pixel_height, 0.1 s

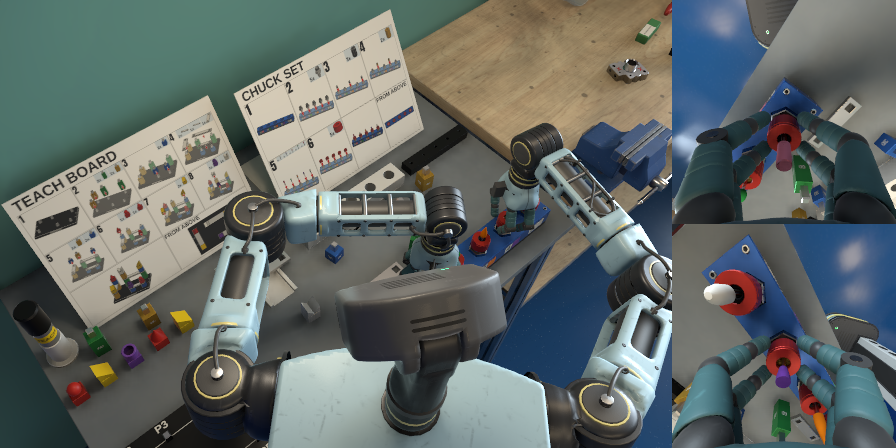R 353 1031 736, 0 100 0, 17 0 -99, 26, tips 18 -21 131, 19 21 130, -19 21 131, -19 -21 131. L 179 1031 590, 0 100 0, -97 0 23, 26, tips 18 21 131, 19 -22 131, -19 -21 131, -19 21 131. Base. Camera 1119, 0 82 57, 100 0 0

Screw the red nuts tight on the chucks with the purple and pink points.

R506218088500501500496t500504500i500497500m500496500r500504500 L427280089500501500495t500495500i500504500m500505500r500494500 B500500500
